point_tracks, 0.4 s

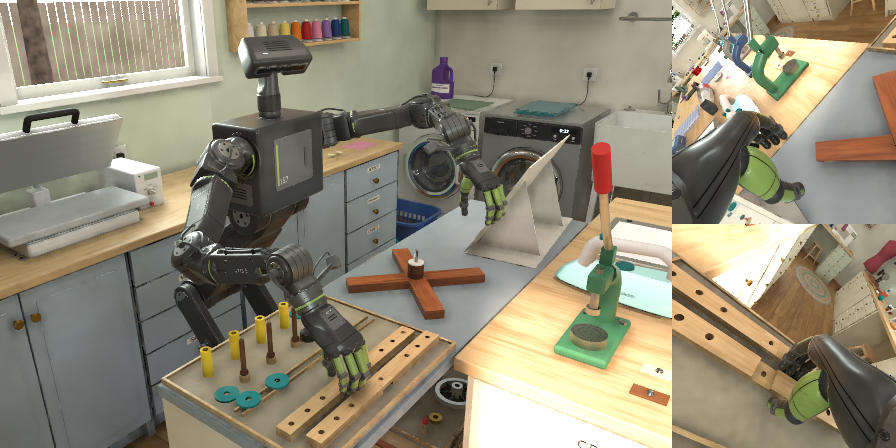R 14 272 1041, 2 93 37, 79 21 -58, 39, tips 15 20 124, 21 74 125, 4 74 125, -12 75 122, -28 77 109. L 349 -22 1437, 2 93 36, -57 -29 77, 65, tips 15 -7 125, 21 -86 125, 4 -86 126, -12 -87 122, -27 -89 109. Base. Camera 663, -2 -93 -36
0: (342.0, 316.3, 0.997)
1: (330.0, 368.9, 1.058)
2: (356.5, 380.8, 1.024)
3: (0.015, 0.020, 0.124)
4: (0.021, 0.074, 0.125)
5: (0.004, 0.074, 0.125)
6: (-0.012, 0.075, 0.122)
7: (-0.028, 0.077, 0.109)
10: (479.7, 167.3, 1.393)
11: (463.5, 209.6, 1.469)
12: (489.6, 219.1, 1.404)
13: (0.015, -0.007, 0.125)
14: (0.021, -0.086, 0.125)
15: (0.004, -0.086, 0.126)
16: (-0.012, -0.087, 0.122)
17: (-0.027, -0.089, 0.109)
base: (0.000, 0.000, 0.000)

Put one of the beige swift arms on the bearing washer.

0: (342.4, 318.3, 0.999)
1: (330.4, 370.6, 1.060)
2: (357.1, 382.7, 1.026)
3: (0.015, 0.019, 0.124)
10: (479.6, 167.3, 1.393)
11: (463.4, 209.5, 1.469)
12: (489.6, 219.1, 1.404)
13: (0.015, -0.006, 0.125)
14: (0.021, -0.087, 0.126)
15: (0.004, -0.087, 0.125)
17: (-0.028, -0.090, 0.109)
